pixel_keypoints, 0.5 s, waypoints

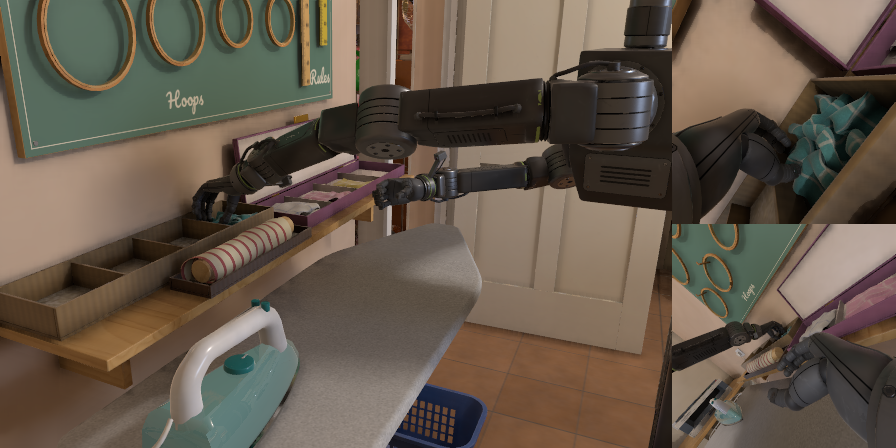R 120 -65 1289, -30 32 -90, -95 -9 29, 25, tips 12 21 104, 17 58 105, 3 58 105, -11 59 102, -23 61 92. L -253 -9 1203, -37 89 29, 75 46 -47, 25, tips 13 -20 105, 17 -58 105, 4 -57 105, -10 -58 102, -23 -60 92. Base. Camera 1366, 0 -95 -30

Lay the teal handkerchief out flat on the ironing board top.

R564434500562456501544453499t500501500i500500500m500500500r500499500l500500500 L397423505385508506373495504t500500500i500500500m500500500r500500500l500499500 B500500500
